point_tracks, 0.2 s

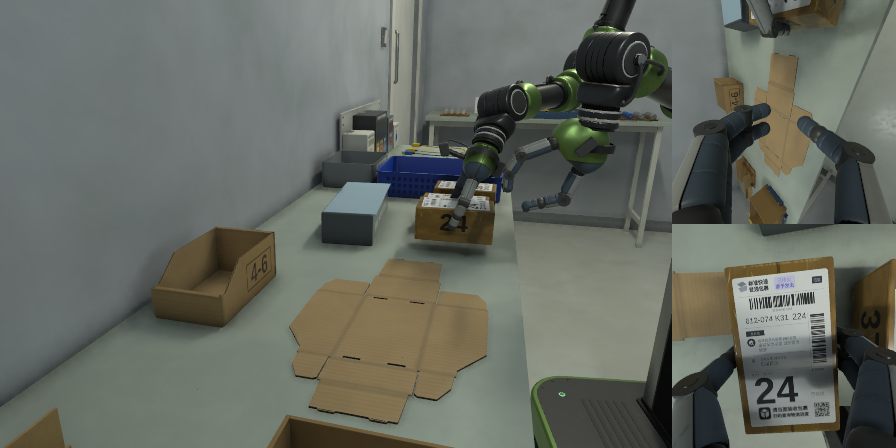R 240 -18 1035, -32 87 37, 25 -30 92, 83, tips 0 -49 145, 12 52 147, -12 52 147. L 301 -50 837, -68 63 38, 70 72 5, 29, tips 0 23 145, 12 -23 147, -12 -23 146. Base. Camera 374, -1 -95 -30
0: (479.6, 159.4, 0.991)
1: (453.1, 221.5, 0.987)
2: (455.1, 207.1, 1.083)
3: (0.000, -0.049, 0.145)
4: (0.012, 0.052, 0.147)
5: (-0.012, 0.052, 0.147)
10: (582.7, 141.4, 0.791)
11: (529.6, 203.1, 0.838)
12: (509.2, 181.5, 0.836)
13: (0.000, 0.023, 0.145)
14: (0.012, -0.023, 0.147)
15: (-0.012, -0.023, 0.146)
base: (0.000, 0.000, 0.000)

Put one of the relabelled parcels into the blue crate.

0: (482.1, 132.2, 0.975)
1: (455.3, 194.2, 0.979)
2: (456.9, 183.7, 1.060)
3: (0.000, -0.037, 0.145)
4: (0.012, 0.042, 0.147)
5: (-0.012, 0.042, 0.147)
10: (582.8, 141.4, 0.791)
11: (529.8, 203.2, 0.838)
12: (509.3, 181.5, 0.836)
13: (0.000, 0.024, 0.145)
15: (-0.012, -0.022, 0.146)
